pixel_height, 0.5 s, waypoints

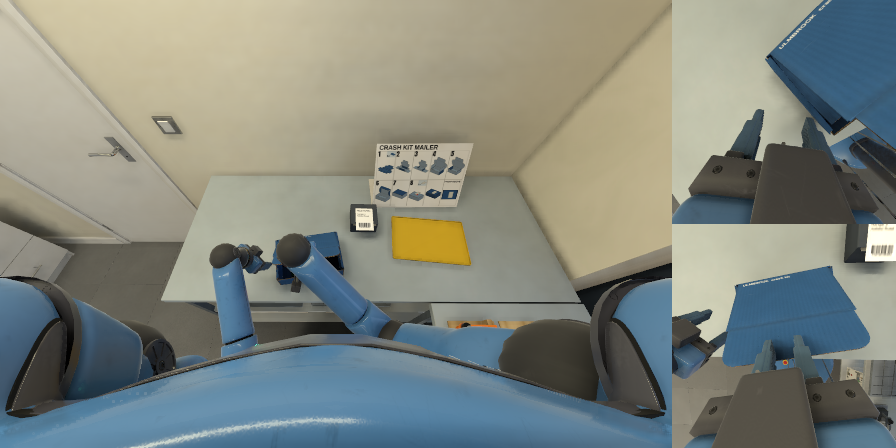R -108 661 297, -6 93 37, 99 0 17, 28. L -275 779 329, 13 93 35, 74 14 -66, 56. Base. Head 0 58. Camera 904, 0 85 53, 100 0 0

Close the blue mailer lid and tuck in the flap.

R301254243 L265258119488542504500 B500500500
